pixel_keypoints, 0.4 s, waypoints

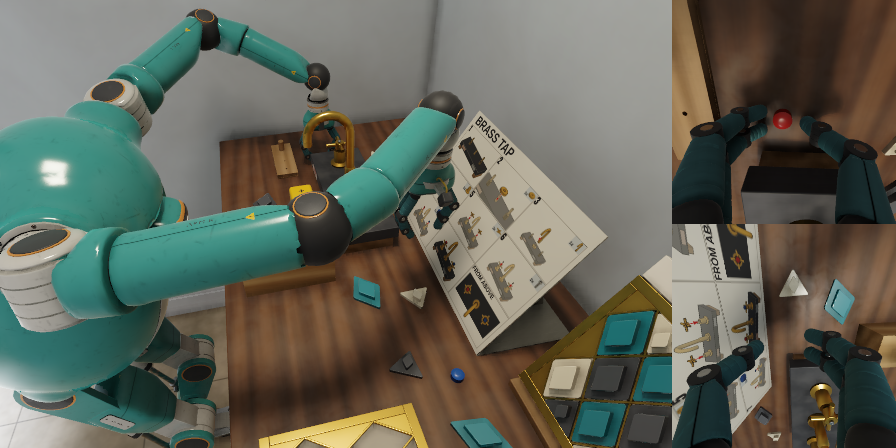R 170 2 831, 2 76 65, -97 16 -16, 44, tips 0 -31 146, 12 30 147, -12 30 147. L -46 -208 1271, 2 76 65, 97 -16 16, 35, tips 0 26 145, 12 -26 146, -12 -26 146. Base. Camera 692, -2 -76 -65

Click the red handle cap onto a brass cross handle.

R593424500600496499571503501t500500500i500500500m500500500 L482341501494394501473399500t500500500i500500500m500500500 B500500500
